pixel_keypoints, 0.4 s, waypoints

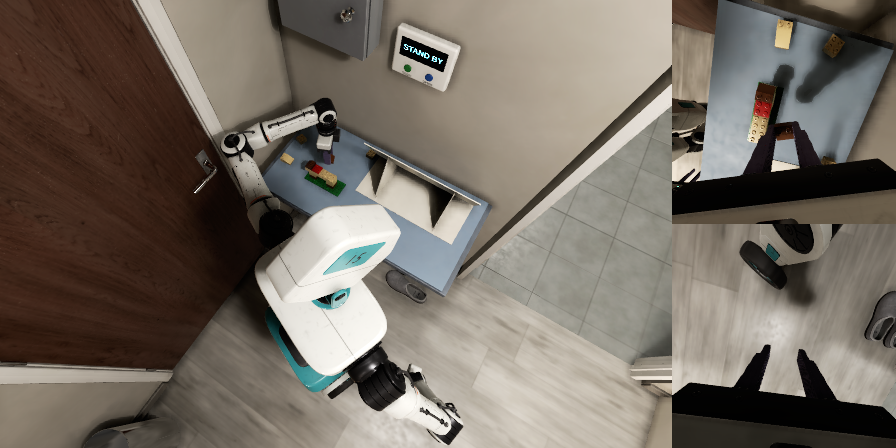R 295 678 1539, 2 40 92, 42 -83 35, 50. L -28 -255 1365, 2 40 92, 17 -91 39, 31. Base. Camera 2128, -2 -40 -92

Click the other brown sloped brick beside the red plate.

L486382491489407487487413496 B500500500
